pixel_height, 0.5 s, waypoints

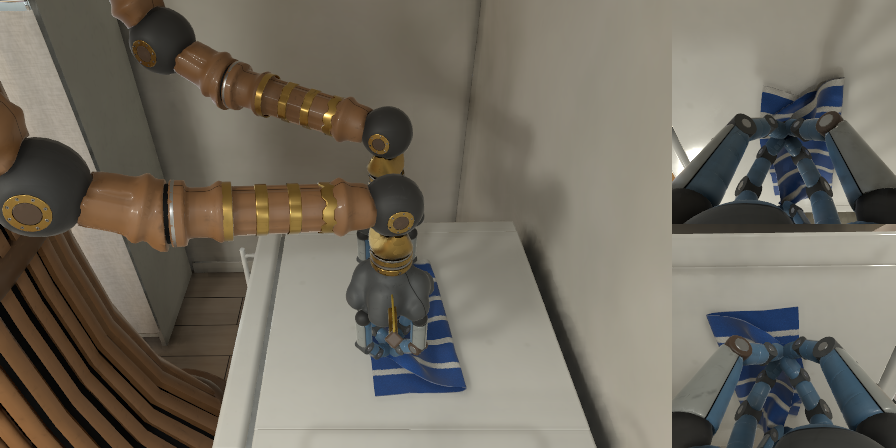R 53 703 563, 0 100 0, -68 0 74, 0, tips 0 -13 175, 12 -2 174, 1 5 169, -12 0 174. L 62 702 753, 0 100 0, 73 0 68, 3, tips 0 13 175, 7 2 171, 0 -9 172, -12 -2 174. Camera 768, -3 62 78, 100 5 0

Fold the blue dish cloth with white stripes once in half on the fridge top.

R404336041500494488500t500514491i477502485m499486491r521499485 L382264040482507484497t500485490i483498489m500519487r522502485
